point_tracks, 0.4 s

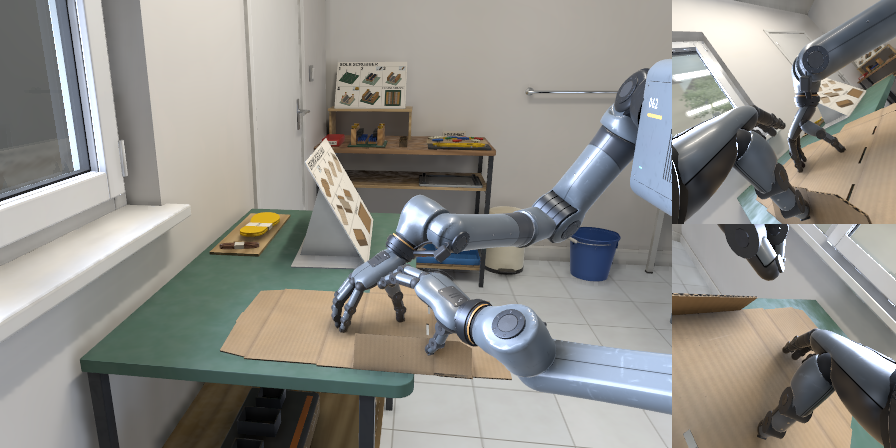R 67 184 1016, -3 96 28, -96 5 -28, 96, tips 17 -14 121, 29 106 123, 6 108 124, -18 107 121. L 130 146 879, -42 47 78, 38 87 -32, 96, tips 15 17 119, 29 -106 123, 6 -107 125, -18 -107 121. Base. Camera 489, -1 -96 -29
0: (373.1, 260.1, 0.982)
1: (397.9, 315.6, 1.032)
2: (341.1, 322.0, 0.999)
3: (0.017, -0.014, 0.121)
4: (0.029, 0.106, 0.123)
5: (0.006, 0.108, 0.124)
6: (-0.018, 0.107, 0.121)
10: (456.4, 283.5, 0.785)
11: (428.7, 343.8, 0.860)
12: (398.6, 279.4, 0.897)
13: (0.015, 0.017, 0.119)
14: (0.029, -0.106, 0.123)
15: (0.006, -0.107, 0.125)
16: (-0.018, -0.107, 0.121)
base: (0.000, 0.000, 0.000)

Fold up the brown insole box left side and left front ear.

0: (373.3, 265.0, 0.986)
1: (396.4, 320.4, 1.035)
2: (343.1, 326.3, 1.004)
3: (0.019, -0.008, 0.122)
4: (0.029, 0.106, 0.124)
5: (0.006, 0.102, 0.125)
10: (451.3, 282.7, 0.807)
11: (426.7, 342.7, 0.879)
12: (396.7, 283.3, 0.918)
13: (0.019, 0.012, 0.122)
base: (0.000, 0.000, -0.001)
